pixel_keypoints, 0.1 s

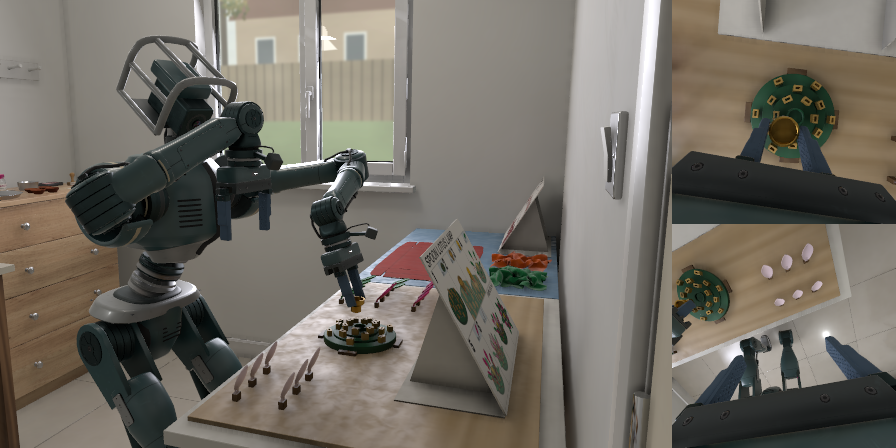R -173 9 1129, 0 99 17, -48 15 -86, 110. L 44 170 1344, 31 95 2, -45 16 -88, 39. Base. Camera 496, 0 -99 -17

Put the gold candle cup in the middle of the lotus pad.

R408413500 L504542485517623486526613482 B500500500
